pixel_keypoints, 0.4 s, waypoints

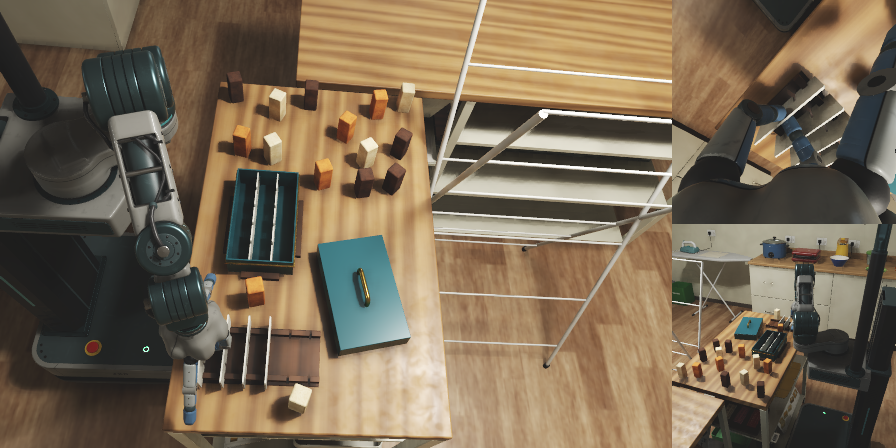R -247 227 950, -10 48 87, 99 7 8, 0, tips 0 -9 157, 128 0 134, 0 8 156, -126 0 136. Base. Camera 1011, 10 -49 -87

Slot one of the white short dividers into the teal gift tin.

R355629456359664459371663460t500508496i500500500m500488493r500500500 B500500500
